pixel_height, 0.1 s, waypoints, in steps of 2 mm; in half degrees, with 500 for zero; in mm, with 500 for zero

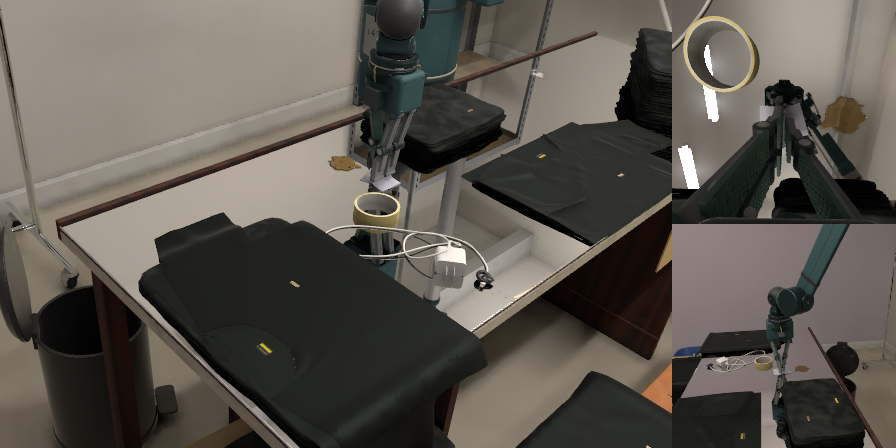R 138 690 1249, 0 100 0, -69 0 73, 2. Camera 1471, 4 55 83, 100 -7 0

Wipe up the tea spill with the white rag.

R376167387500501500498
